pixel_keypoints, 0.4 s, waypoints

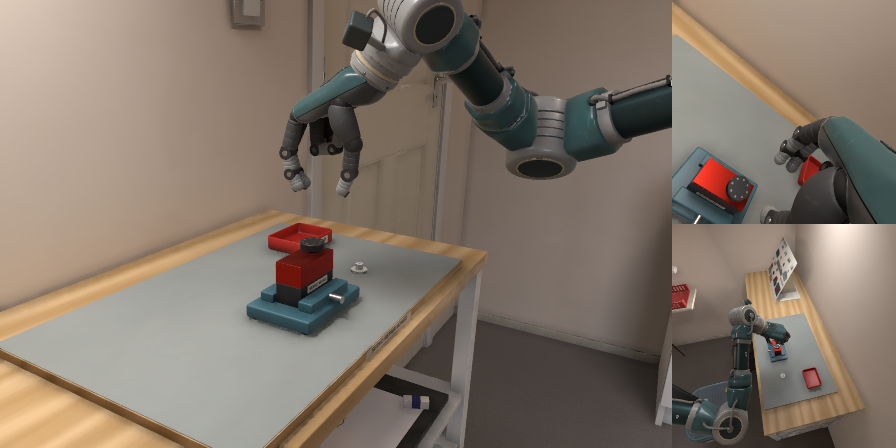R -17 -50 673, -2 95 30, -87 -16 46, 42, tips 15 19 124, 24 76 125, 6 76 125, -10 40 66, -21 39 60. Base. Camera 318, 2 -95 -30

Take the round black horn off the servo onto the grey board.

R484308479508470479458459481t500498500i500501500m500501500r500500500l500500500 B500500500
